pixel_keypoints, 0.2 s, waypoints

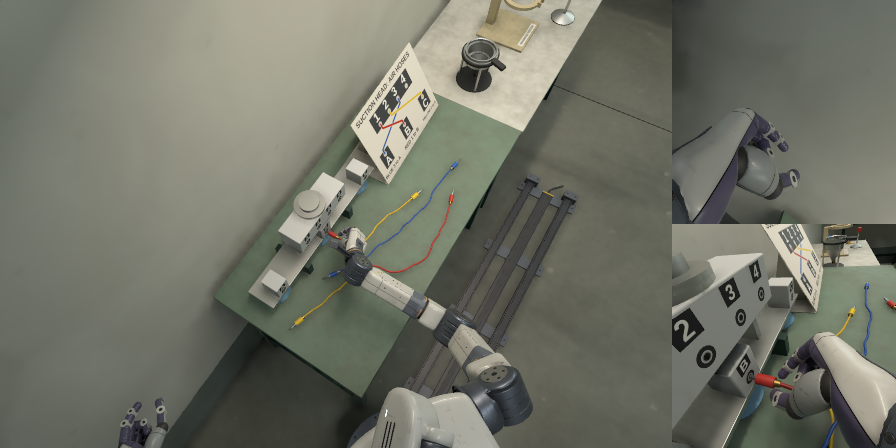R 10 46 1599, -52 0 86, 55 -77 33, 7, tips 15 31 124, 15 62 126, 7 43 74, -10 40 66, -21 39 59. L -372 361 947, -10 -69 71, 99 -17 -2, 15, tips 15 -25 124, 15 -68 125, 6 -44 74, -10 -40 66, -21 -39 60. Base. Camera 1549, -7 -44 -90

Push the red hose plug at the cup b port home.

R522521500501522501503516499t500504500i501495500m500500500r500500500l500500499 L301861500322769500303773500t500500500i500500500m500500500r500500500l501500500 B500500500
